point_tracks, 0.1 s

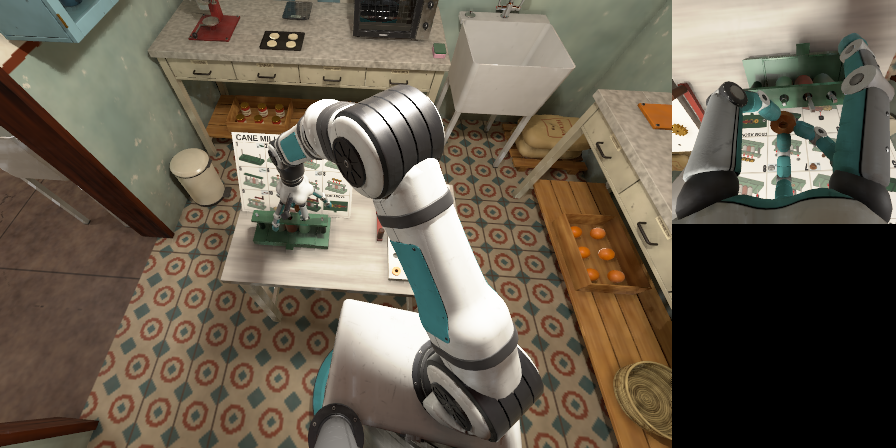R -116 -47 894, 0 50 87, -46 -77 44, 24, tips 0 -20 132, 89 -29 145, 12 16 132, -12 16 132, -90 -29 145. Base. Camera 926, 0 -50 -87
0: (293.0, 184.5, 0.790)
1: (300.9, 213.4, 0.885)
2: (295.2, 202.8, 0.904)
3: (0.000, -0.020, 0.132)
4: (0.089, -0.029, 0.145)
5: (0.012, 0.016, 0.132)
6: (-0.012, 0.016, 0.132)
7: (-0.090, -0.029, 0.145)
base: (0.000, 0.000, 0.000)

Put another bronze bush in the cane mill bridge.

0: (276.8, 181.4, 0.806)
1: (285.8, 208.2, 0.904)
2: (281.3, 201.9, 0.916)
3: (0.000, -0.015, 0.128)
5: (0.009, 0.011, 0.129)
6: (-0.009, 0.012, 0.129)
